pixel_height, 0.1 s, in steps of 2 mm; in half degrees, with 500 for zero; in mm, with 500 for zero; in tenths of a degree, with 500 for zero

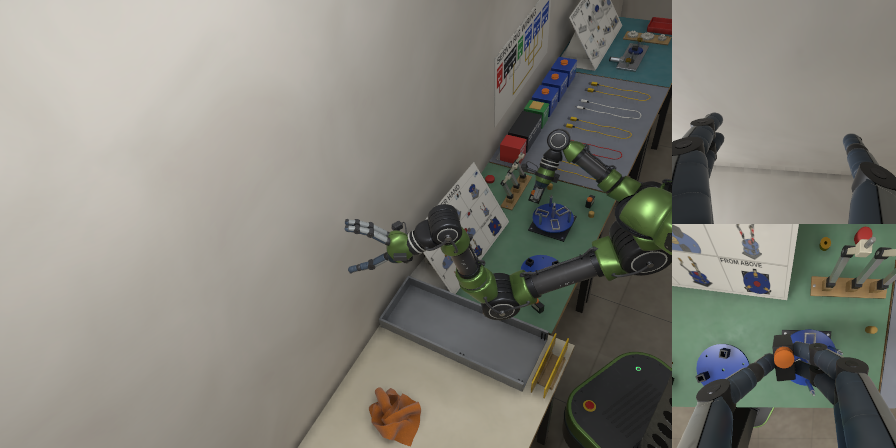R 423 1584 1491, -16 98 14, 46 -5 89, 15, tips 0 -16 145, 12 16 147, -12 16 147. L -177 1083 926, -99 -12 4, -13 98 -13, 126, tips 0 75 145, 12 -74 147, -12 -74 146. Base. Camera 2592, -15 72 68, 98 20 0

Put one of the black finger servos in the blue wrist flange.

R542190490492511488485t500510496i500491497m500491497 L351247754i500500500m500499500
